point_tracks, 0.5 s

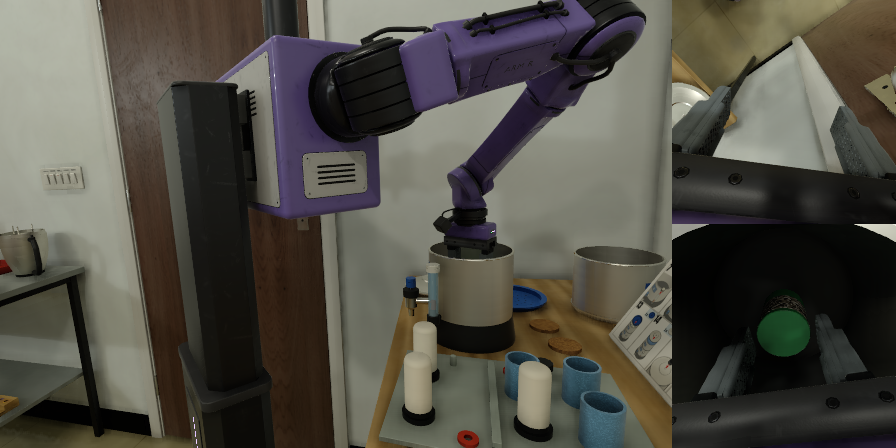R 288 117 825, 6 98 18, -71 -8 70, 57. L -38 -118 1180, 5 98 17, -51 -12 85, 94. Base. Camera 398, -6 -98 -17
0: (468.8, 222.6, 0.804)
1: (486.3, 280.7, 0.798)
2: (452.1, 274.2, 0.852)
10: (320.3, 144.8, 1.159)
11: (314.1, 183.9, 1.228)
12: (332.0, 185.2, 1.131)
base: (0.000, 0.000, 0.000)

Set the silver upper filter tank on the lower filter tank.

0: (509.5, 170.4, 0.792)
1: (516.8, 229.4, 0.789)
2: (500.6, 225.6, 0.836)
10: (320.2, 144.7, 1.159)
11: (314.0, 183.8, 1.228)
12: (331.9, 185.1, 1.131)
base: (0.000, 0.000, -0.001)
